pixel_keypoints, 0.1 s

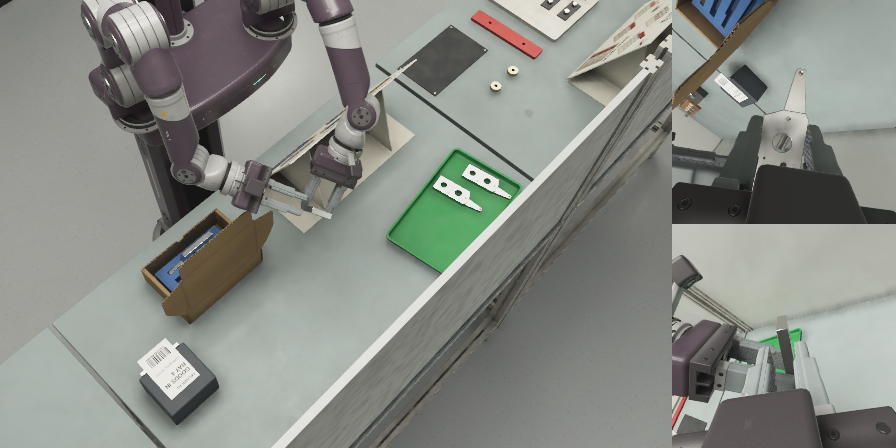R -76 -40 1458, 91 34 24, -34 94 -1, 22. L -39 -36 1513, -41 81 41, 91 33 25, 41. Base. Camera 1578, 4 -49 -87

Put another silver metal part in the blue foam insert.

R412443501472460501464489502 L504399500491479499470466501 B500500500
